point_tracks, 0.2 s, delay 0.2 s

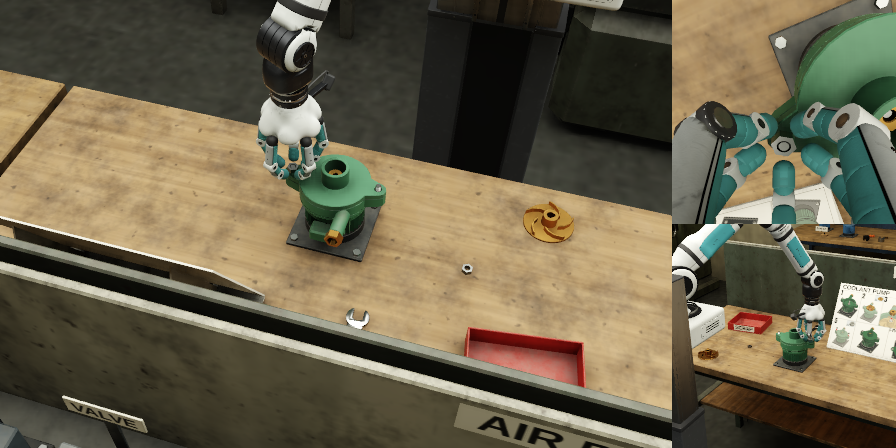R -74 -103 1339, -1 65 76, -3 76 -64, 28, tips 0 -22 146, 21 -7 146, 13 18 147, -13 18 146, -21 -7 147. Base. Camera 1090, 1 -65 -76
0: (289.0, 110.0, 1.247)
1: (292.6, 153.1, 1.354)
2: (290.6, 173.1, 1.323)
3: (0.000, -0.022, 0.146)
4: (0.021, -0.007, 0.146)
5: (0.013, 0.018, 0.147)
6: (-0.013, 0.018, 0.146)
7: (-0.021, -0.007, 0.147)
base: (0.000, 0.000, 0.000)

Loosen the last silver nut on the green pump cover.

0: (288.9, 110.5, 1.248)
1: (302.9, 157.1, 1.349)
2: (280.4, 169.6, 1.330)
